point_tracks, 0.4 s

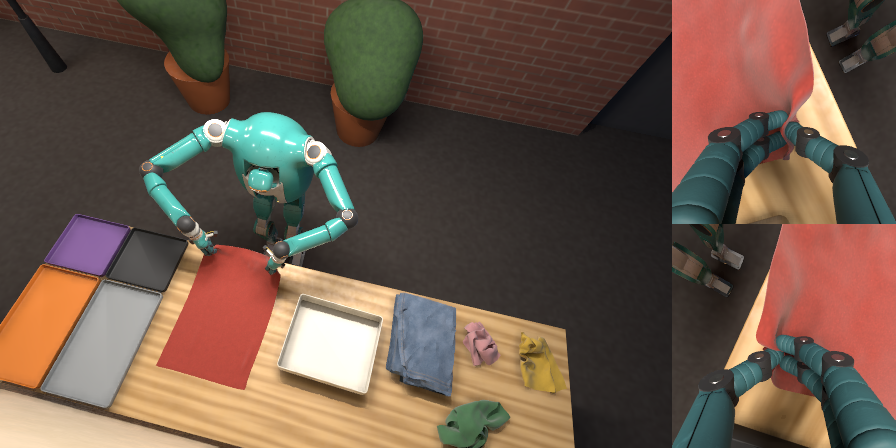R -578 124 1721, 18 52 84, 28 79 -55, 0, tips 0 -9 145, 12 0 146, -12 3 147. L -287 204 1695, -29 42 86, 66 -57 49, 0, tips 0 8 145, 12 -4 147, -12 -4 147. Base. Camera 2483, 5 -48 -87
0: (198.7, 237.0, 1.621)
1: (211.1, 247.7, 1.726)
2: (211.5, 251.3, 1.715)
3: (0.000, -0.009, 0.145)
4: (0.012, 0.000, 0.146)
5: (-0.012, 0.003, 0.147)
10: (276.6, 258.6, 1.592)
11: (274.3, 265.9, 1.700)
12: (271.1, 268.7, 1.690)
13: (0.000, 0.008, 0.145)
14: (0.012, -0.004, 0.147)
15: (-0.012, -0.004, 0.147)
base: (0.000, 0.000, 0.000)

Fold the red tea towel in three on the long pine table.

0: (196.6, 225.0, 1.637)
1: (213.5, 236.5, 1.736)
2: (213.2, 240.0, 1.724)
3: (0.000, 0.017, 0.130)
4: (0.012, -0.020, 0.135)
5: (-0.012, -0.020, 0.134)
10: (283.7, 247.5, 1.606)
11: (276.2, 253.2, 1.711)
12: (273.4, 256.2, 1.699)
13: (0.000, -0.018, 0.130)
14: (0.012, 0.017, 0.135)
15: (-0.012, 0.017, 0.135)
